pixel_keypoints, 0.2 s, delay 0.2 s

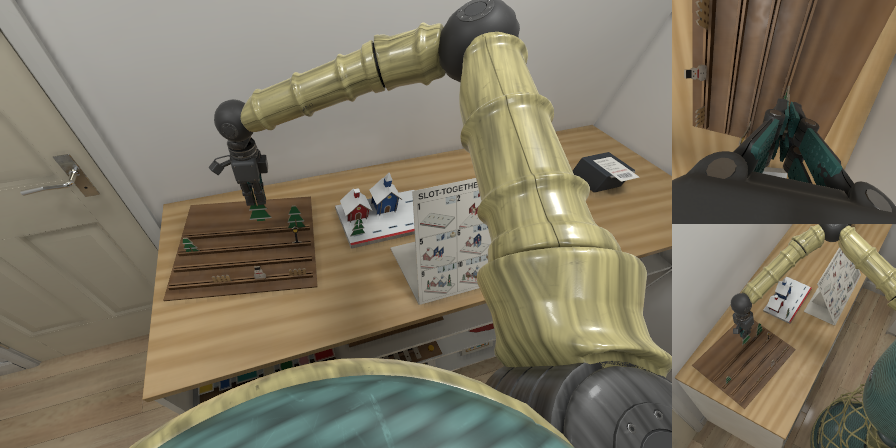R -219 -71 850, 0 66 75, -11 -74 66, 2. Base. Head -24 49. Camera 741, 0 -66 -75

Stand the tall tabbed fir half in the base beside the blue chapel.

R411401490420458495420453488 B500500500
